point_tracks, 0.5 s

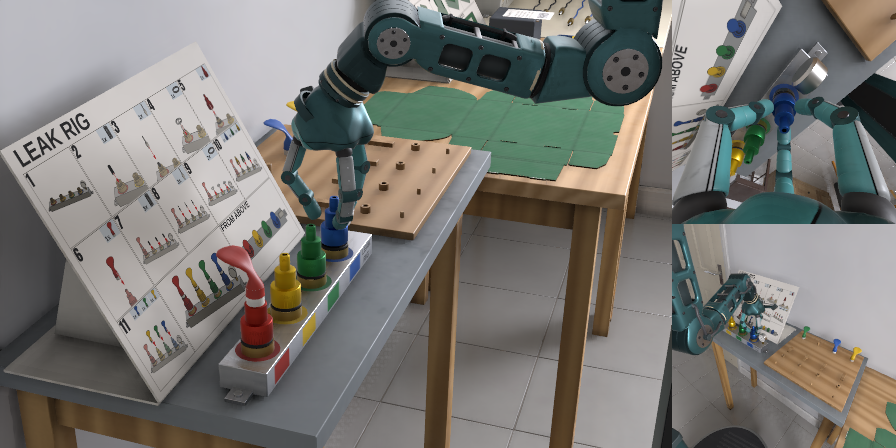R -3 -18 1257, 1 90 43, 98 7 -17, 31, tips 0 -23 152, 21 12 153, -21 12 153. Base. Camera 605, 0 -90 -43
0: (331.6, 118.4, 1.205)
1: (312.5, 207.1, 1.261)
2: (352.2, 210.0, 1.252)
3: (0.000, -0.023, 0.152)
4: (0.021, 0.012, 0.153)
5: (-0.021, 0.012, 0.153)
base: (0.000, 0.000, 0.000)

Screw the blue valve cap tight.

0: (331.7, 118.4, 1.205)
1: (318.2, 207.5, 1.260)
2: (346.8, 209.6, 1.254)
3: (0.000, -0.015, 0.152)
4: (0.011, 0.006, 0.153)
5: (-0.017, 0.011, 0.152)
